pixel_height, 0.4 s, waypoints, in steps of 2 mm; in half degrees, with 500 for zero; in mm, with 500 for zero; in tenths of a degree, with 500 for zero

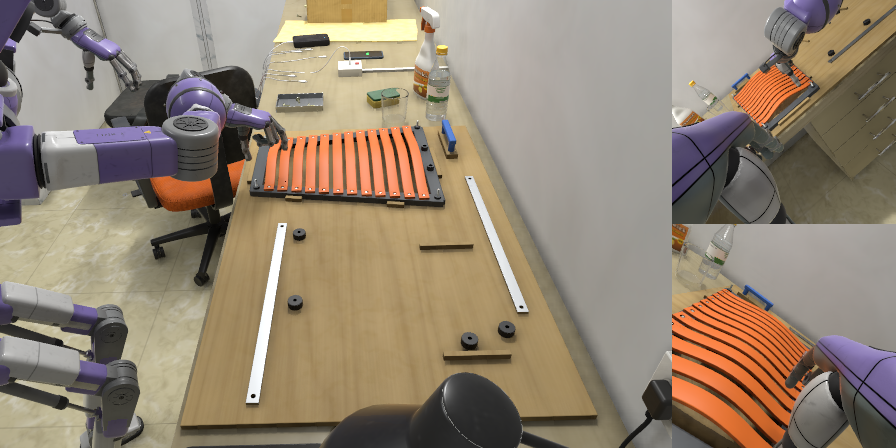R -182 605 1088, 24 97 -1, 97 -24 1, 54, tips 15 -3 125, 15 89 123, 6 43 74, -10 40 66. L -577 493 1236, 0 100 0, -99 0 15, 96, tips 15 12 123, 21 -106 124, 4 -106 125, -13 -107 122. Base. Camera 1479, -2 61 79, 100 3 0

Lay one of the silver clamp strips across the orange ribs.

R266174437500501508474t501518484i502483485m500500500r500499499 L111085493 B500500500
